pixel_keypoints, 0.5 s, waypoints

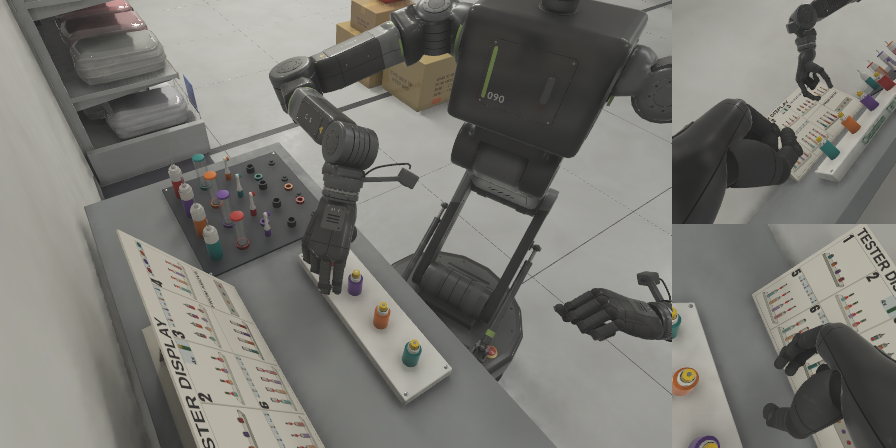R 2 88 735, -3 72 70, -28 66 -69, 39, tips 15 20 124, 24 74 126, 7 74 125, -10 40 66, -21 39 59. L 375 173 711, -80 49 35, 60 65 46, 0, tips 35 -65 102, 21 -42 64, 6 -40 64, -10 -38 59, -22 -37 55. Base. Camera 741, 2 -70 -72

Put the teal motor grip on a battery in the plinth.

R415438584430495576415530576t500497500i500502500m500502500r500500500l499500499 L794606500722657500718647500t500500499i500500500m500500500r500500500l500500500 B500500500
